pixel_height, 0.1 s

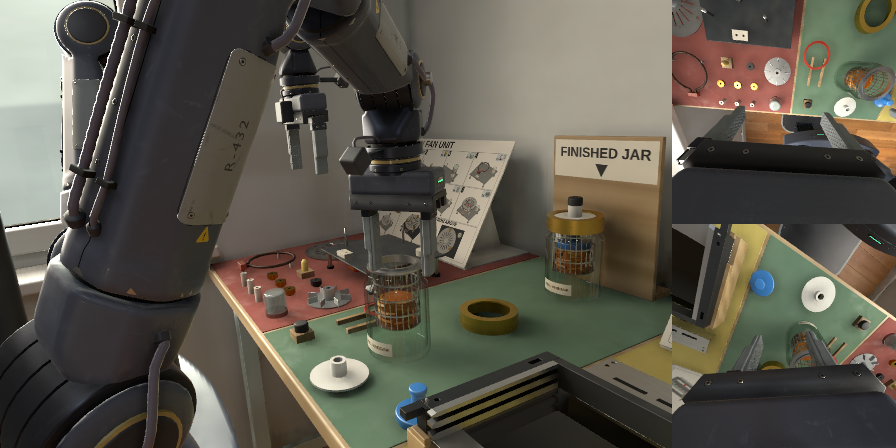R 67 199 591, 0 100 1, -86 0 51, 62. L -58 92 865, 0 100 0, 43 0 -90, 110. Camera 368, -2 23 97, 100 9 0

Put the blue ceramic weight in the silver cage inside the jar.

R406289145500465501479 L307164275500500500500
